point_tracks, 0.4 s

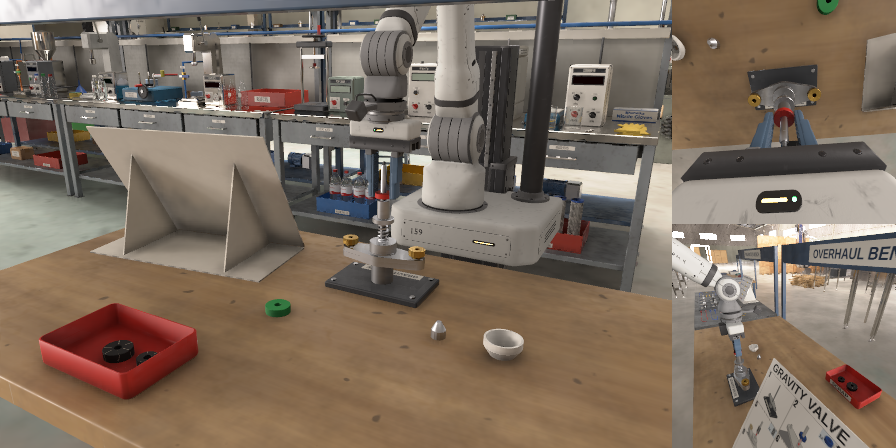R 82 -58 939, 1 95 31, -86 -15 49, 29. Base. Camera 420, -1 -95 -31
0: (384.1, 118.9, 0.902)
1: (395.9, 191.0, 0.927)
2: (370.1, 187.5, 0.951)
base: (0.000, 0.000, 0.000)

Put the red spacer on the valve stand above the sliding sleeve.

0: (383.7, 120.4, 0.903)
1: (394.6, 192.2, 0.929)
2: (370.7, 189.0, 0.952)
